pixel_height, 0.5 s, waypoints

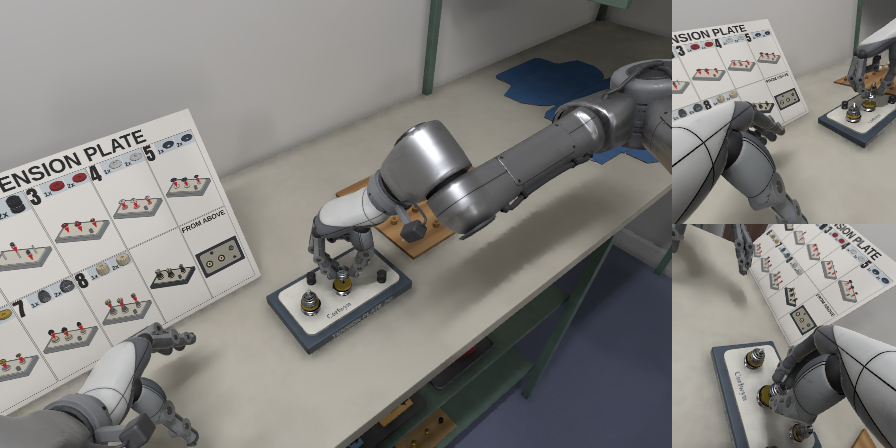R -10 525 465, 0 100 0, -97 0 22, 16, tips 16 34 134, 26 66 136, 7 66 135, -11 45 64. L -206 523 277, 38 89 26, 31 15 -94, 104, tips 9 10 133, 25 -112 135, 6 -113 135, -11 -113 131. Base. Camera 601, -3 68 73, 100 4 0

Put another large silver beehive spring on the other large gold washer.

R341269072500500500485t500507498i499495499m500498499r500500500 L187384078500500500500
